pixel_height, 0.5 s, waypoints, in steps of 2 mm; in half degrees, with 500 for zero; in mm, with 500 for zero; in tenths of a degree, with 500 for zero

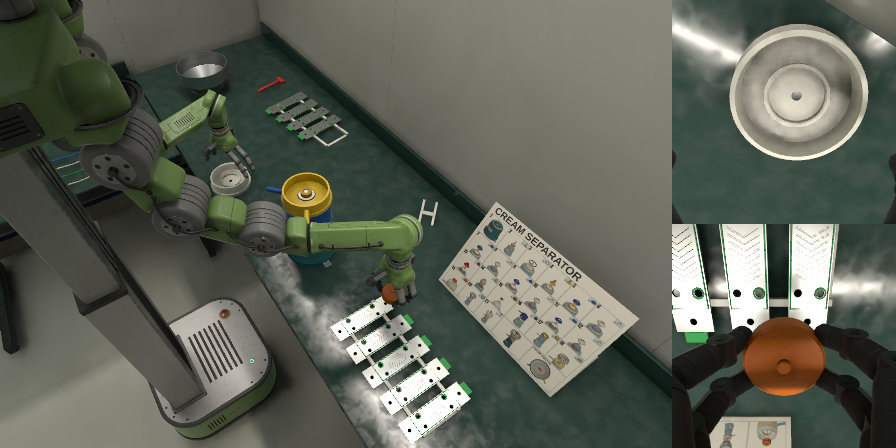R 130 1011 599, 0 100 0, -56 0 83, 43, tips 18 -29 146, 18 29 146, -18 29 146, -18 -29 146. L -404 1048 1154, 0 100 0, -86 1 52, 126, tips 18 89 137, 18 -89 137, -18 -89 136, -18 89 137. Base. Camera 1919, -2 77 64, 100 2 0

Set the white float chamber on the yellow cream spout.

R392292454500500500485t500511497i502482495m502482495r502517496 L226166429500500500500t500500500m500500500r500500500 B500500500
